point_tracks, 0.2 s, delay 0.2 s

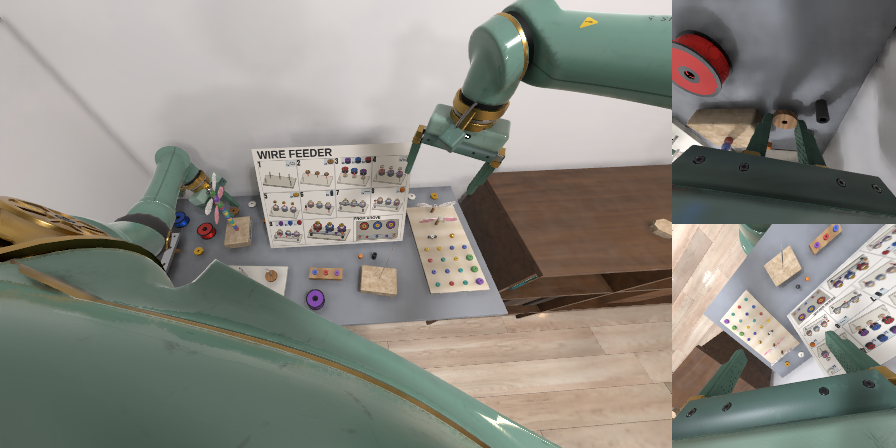R 203 -93 436, 0 54 84, -89 -38 24, 110. L -353 -50 763, 45 56 70, 21 -82 53, 32. Base. Head 27 57. Camera 641, 0 -54 -84
0: (470.3, 117.6, 0.335)
1: (473.8, 186.6, 0.420)
2: (406.6, 164.8, 0.452)
10: (201.0, 184.3, 0.679)
11: (234.8, 202.4, 0.777)
12: (228.0, 214.4, 0.749)
base: (0.000, 0.000, 0.000)
head: (0.465, 0.999)

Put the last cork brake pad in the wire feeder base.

0: (470.4, 117.7, 0.335)
1: (473.9, 186.7, 0.420)
2: (406.6, 164.9, 0.452)
10: (173.7, 167.6, 0.618)
11: (214.9, 189.6, 0.706)
12: (212.7, 194.9, 0.695)
